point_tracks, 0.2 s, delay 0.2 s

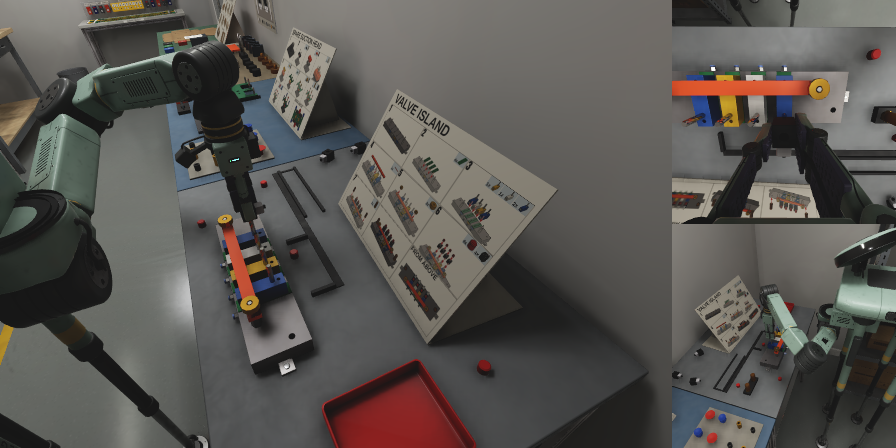R -171 -34 649, 6 76 64, -40 -57 72, 25. Base. Camera 517, -6 -77 -64
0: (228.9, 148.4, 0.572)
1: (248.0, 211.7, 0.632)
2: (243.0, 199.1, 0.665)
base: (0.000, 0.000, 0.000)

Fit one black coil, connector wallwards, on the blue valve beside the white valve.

0: (231.0, 156.8, 0.581)
1: (249.2, 217.7, 0.644)
2: (244.7, 205.8, 0.674)
